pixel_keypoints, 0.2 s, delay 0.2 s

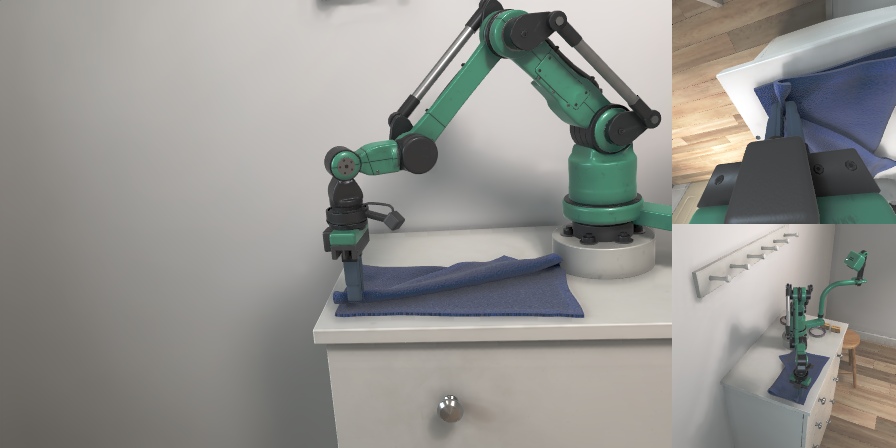R 27 91 1026, 11 95 28, 26 -30 92, 4. Camera 402, -10 -96 -28

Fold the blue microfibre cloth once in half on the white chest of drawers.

R510479501517607503521599499
